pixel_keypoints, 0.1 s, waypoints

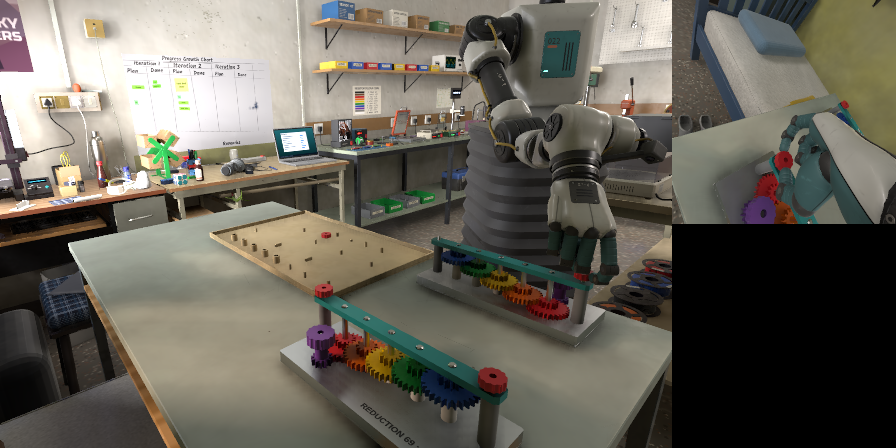R 349 77 568, 1 95 30, -28 29 -91, 7, tips 11 32 107, 24 64 109, 6 45 71, -10 42 62, -21 40 56. Base. Camera 1160, -3 -95 -30

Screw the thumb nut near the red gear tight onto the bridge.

R759457499742576493745585505t509503497i495495497m500500499r500500500l501500499 B500500500
